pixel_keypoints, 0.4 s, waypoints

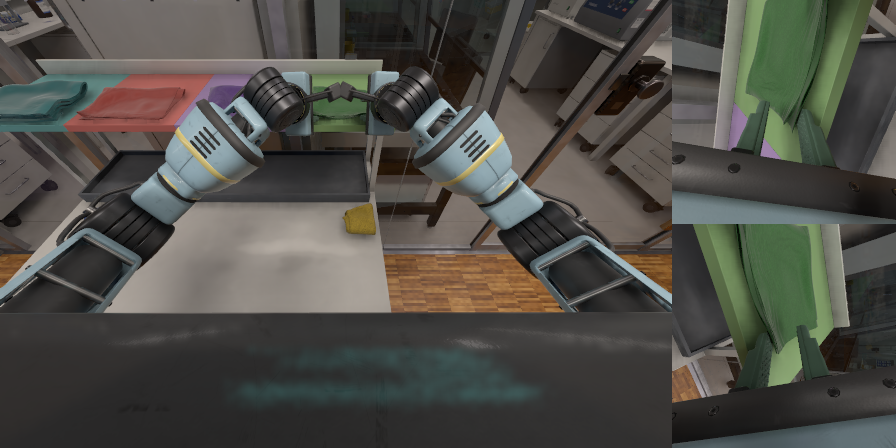R 71 -275 572, -21 -38 90, 0 -92 -38, 28. L -55 -274 573, 21 -38 90, 0 92 38, 32. Base. Head 0 52. Camera 1437, 0 -62 -78

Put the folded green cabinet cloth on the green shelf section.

R550327458529351470530312464 L457326457477352469476310464 B500500500 E500500
